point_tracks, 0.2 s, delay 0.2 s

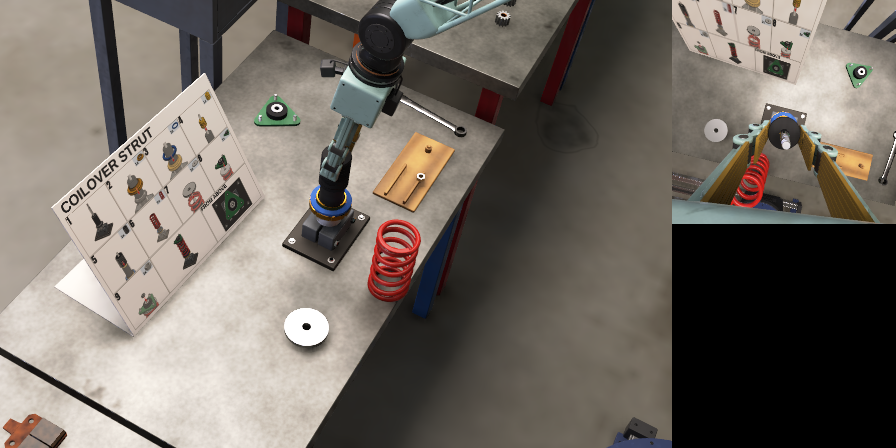R 5 -125 1773, -25 56 79, 38 -70 61, 55. Camera 1520, 9 -63 -77
0: (354.6, 113.7, 1.679)
1: (329.8, 169.1, 1.750)
2: (344.9, 142.7, 1.796)

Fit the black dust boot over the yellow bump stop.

0: (354.8, 113.7, 1.678)
1: (327.3, 173.9, 1.742)
2: (347.6, 138.2, 1.804)
